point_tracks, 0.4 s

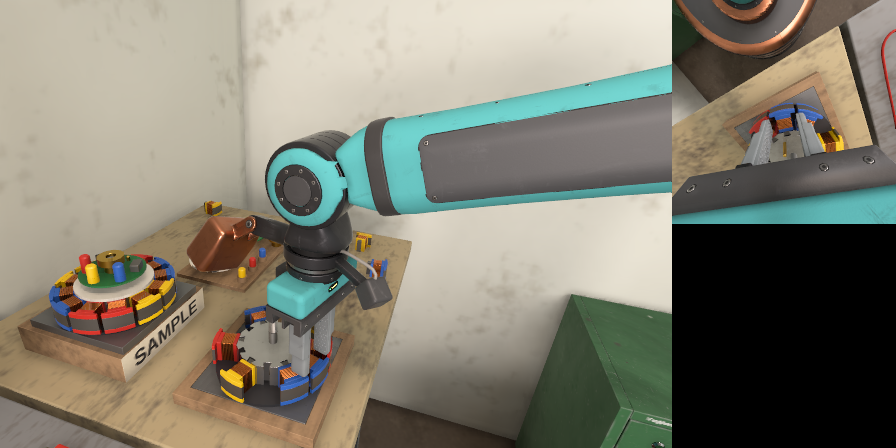R -30 158 476, -6 91 41, -54 32 -78, 34. Base. Camera 408, 6 -91 -42
0: (314.5, 267.5, 0.427)
1: (323.2, 339.9, 0.498)
2: (297.0, 365.6, 0.455)
base: (0.000, 0.000, 0.000)

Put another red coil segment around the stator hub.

0: (314.0, 262.5, 0.425)
1: (322.0, 336.7, 0.494)
2: (297.6, 360.3, 0.455)
